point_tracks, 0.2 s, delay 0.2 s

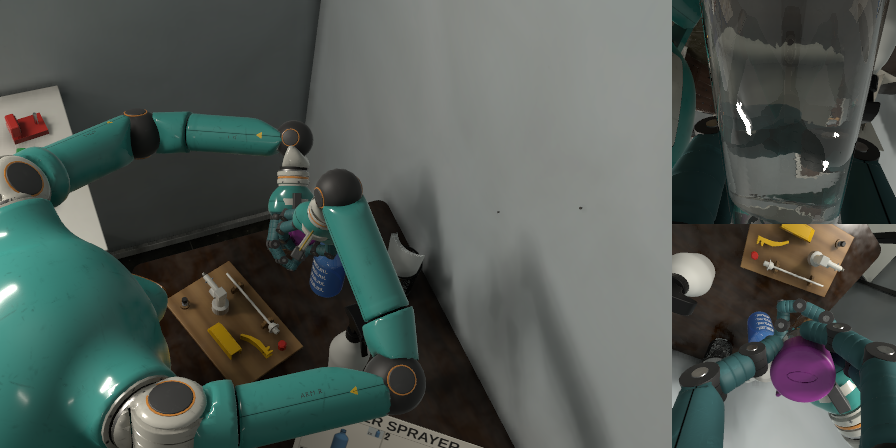R -56 40 1525, -25 38 89, -85 -52 -2, 23, tips 0 -9 142, 12 21 144, -12 42 147. L -84 76 1606, -2 100 -1, 96 3 27, 0, tips 0 4 141, 12 -1 142, -12 0 143. Base. Camera 2300, 11 -56 -82
0: (319.8, 219.5, 1.418)
1: (314.1, 251.8, 1.525)
2: (293.4, 239.1, 1.524)
3: (0.000, -0.009, 0.142)
4: (0.012, 0.021, 0.144)
5: (-0.012, 0.042, 0.147)
10: (291.8, 199.4, 1.607)
11: (295.5, 263.5, 1.608)
12: (285.1, 263.4, 1.603)
13: (0.000, 0.004, 0.141)
14: (0.012, -0.001, 0.142)
15: (-0.012, 0.000, 0.143)
base: (0.000, 0.000, 0.000)

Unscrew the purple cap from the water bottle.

0: (319.4, 218.4, 1.417)
1: (308.1, 242.7, 1.527)
2: (297.9, 245.7, 1.520)
3: (0.000, 0.018, 0.131)
4: (0.012, 0.003, 0.139)
5: (-0.012, 0.008, 0.140)
10: (292.3, 199.4, 1.608)
11: (295.5, 263.5, 1.609)
12: (285.1, 263.3, 1.604)
13: (0.000, -0.015, 0.129)
14: (0.012, 0.013, 0.136)
15: (-0.012, 0.014, 0.135)
